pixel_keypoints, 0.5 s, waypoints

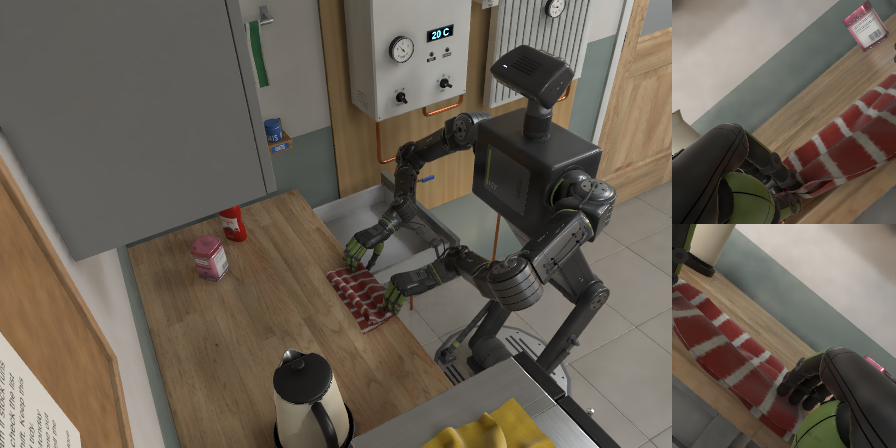R 76 130 1574, -34 89 29, -71 -5 -70, 50, tips 15 14 124, 21 79 125, 4 79 125, -13 80 122, -27 82 109. L 148 215 1420, -43 78 46, 87 22 44, 0, tips 16 -40 125, 24 -52 126, 3 -53 126, -12 -47 122, -28 -49 110. Base. Camera 2002, -9 -78 -62

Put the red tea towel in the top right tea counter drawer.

R542507502537560504519560500t500500500i500500500m500500500r500500500l500500500 L575568500t503468485i495516493m501509495r500499500l500500500 B500500500
